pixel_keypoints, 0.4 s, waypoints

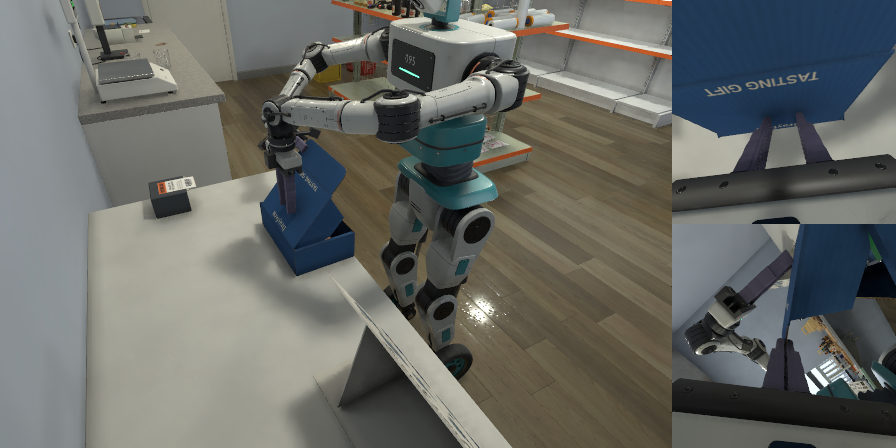R -88 -215 1172, 47 50 -73, 66 34 66, 2. L -129 -53 1101, 1 82 58, 46 51 -73, 40. Base. Camera 1522, -1 -81 -58

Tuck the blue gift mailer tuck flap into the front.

R452367502467387504470390500 L446410499454479496445462502 B500500500
